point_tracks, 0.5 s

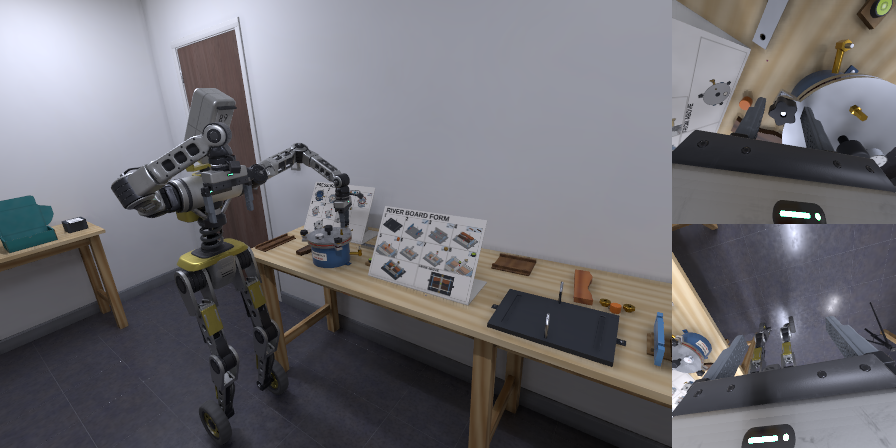R -286 -33 967, 8 94 33, -64 30 -71, 110. L 43 -4 1688, 9 94 33, -36 34 -87, 50. Base. Camera 699, -9 -94 -33
0: (223.0, 167.9, 0.928)
1: (250.3, 204.8, 1.013)
2: (210.3, 218.0, 0.921)
10: (341.9, 198.1, 1.649)
11: (341.4, 224.6, 1.658)
12: (346.3, 219.7, 1.719)
base: (0.000, 0.000, 0.000)

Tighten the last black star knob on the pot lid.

0: (222.9, 168.0, 0.927)
1: (250.2, 204.8, 1.013)
2: (210.2, 218.0, 0.921)
10: (341.9, 198.1, 1.649)
11: (348.3, 223.7, 1.661)
12: (339.6, 220.5, 1.715)
